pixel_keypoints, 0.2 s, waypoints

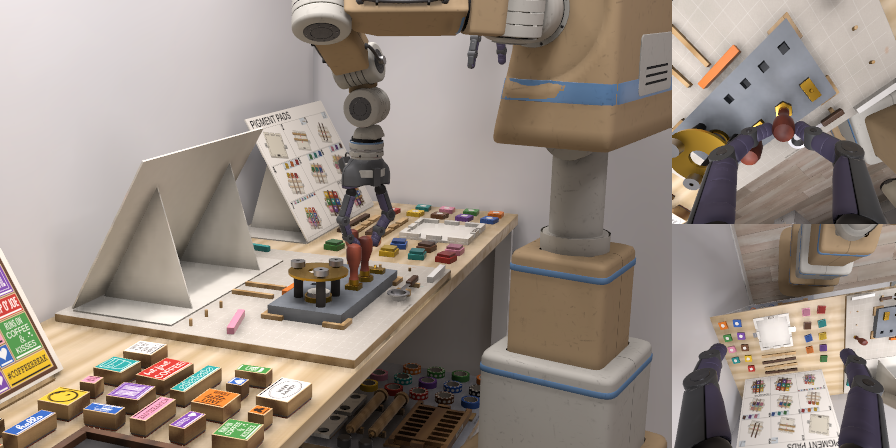R 317 -344 2045, -1 97 23, -56 19 -81, 126, tips 0 -74 146, 0 74 147. L 52 28 1727, -1 97 23, 86 -11 50, 21, tips 0 19 146, 0 -19 146. Base. Camera 540, 1 -97 -23

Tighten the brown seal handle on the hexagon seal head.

R651167500 L529422500536523494520522505t500486495i500521492 B500500500
